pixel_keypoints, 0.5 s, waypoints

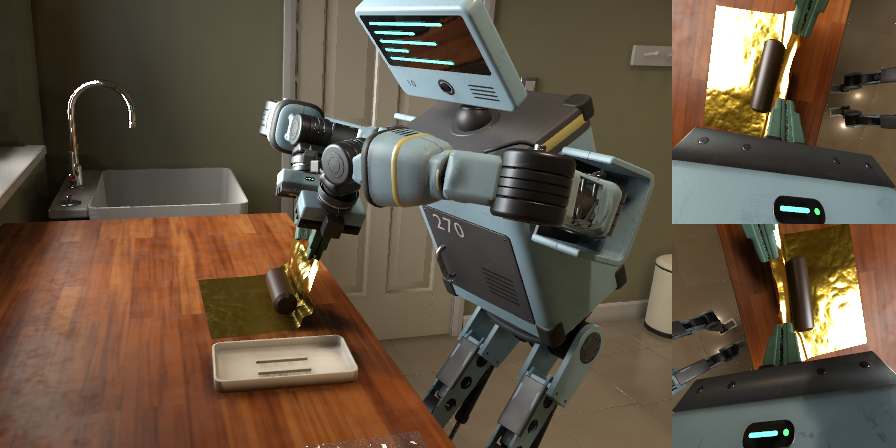R -66 20 1257, -7 98 -18, -94 -12 -31, 2. L -39 52 1158, -30 74 61, 94 13 31, 2. Camera 495, 4 -96 -29

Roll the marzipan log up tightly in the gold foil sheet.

R468424499470513500457511498 L494466498482542499468539497
